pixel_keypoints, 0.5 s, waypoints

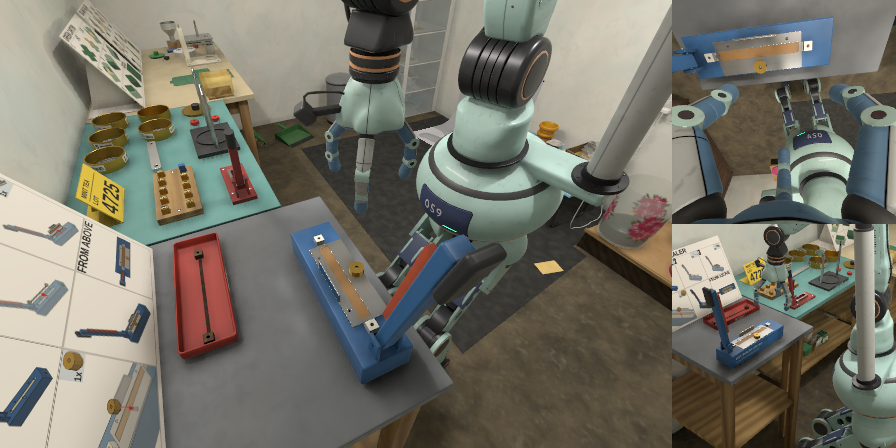R 47 -70 495, 1 74 67, 19 -66 73, 111, tips 0 -63 147, 55 31 147, -55 32 147. Base. Camera 498, -2 -74 -67

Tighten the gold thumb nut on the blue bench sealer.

R538279501526441491537368510t500493500i506504500m494504500 B500500500
